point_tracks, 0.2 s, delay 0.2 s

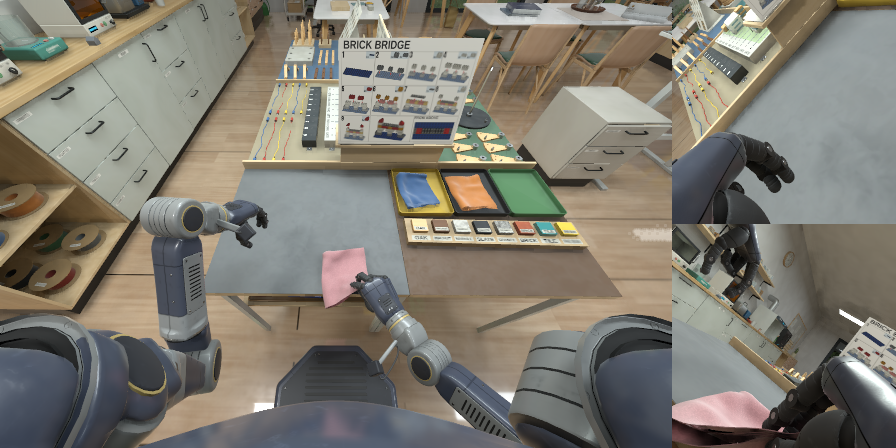R 58 166 615, -37 -7 93, -37 -90 -22, 0, tips 14 35 126, 25 49 125, 4 50 127, -10 43 56, -22 42 51. L -215 25 594, 0 58 81, -29 78 -56, 50, tips 15 -14 124, 24 -80 126, 7 -80 126, -10 -41 66, -22 -39 59. Base. Head 0 54. Camera 644, 0 -58 -81
0: (380.3, 300.8, 0.503)
1: (357.4, 286.6, 0.617)
2: (354.9, 280.4, 0.612)
3: (0.014, 0.035, 0.126)
4: (0.025, 0.049, 0.125)
5: (0.004, 0.050, 0.127)
6: (-0.010, 0.043, 0.056)
7: (-0.022, 0.042, 0.051)
10: (238.3, 203.0, 0.496)
11: (247.2, 243.6, 0.574)
12: (260.4, 222.3, 0.613)
13: (0.015, -0.014, 0.124)
14: (0.024, -0.080, 0.126)
15: (0.007, -0.080, 0.126)
16: (-0.010, -0.041, 0.066)
17: (-0.022, -0.039, 0.059)
base: (0.000, 0.000, 0.000)
head: (0.001, 0.949)

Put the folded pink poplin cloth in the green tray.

0: (378.5, 283.9, 0.473)
1: (356.1, 275.0, 0.587)
2: (353.2, 268.3, 0.584)
3: (0.017, 0.064, 0.115)
4: (0.020, 0.038, 0.120)
5: (0.005, 0.036, 0.119)
6: (-0.011, 0.043, 0.055)
7: (-0.021, 0.042, 0.051)
10: (238.2, 203.0, 0.496)
11: (247.2, 243.6, 0.574)
12: (260.4, 222.3, 0.614)
13: (0.015, -0.015, 0.125)
15: (0.007, -0.079, 0.126)
16: (-0.010, -0.041, 0.067)
17: (-0.021, -0.039, 0.059)
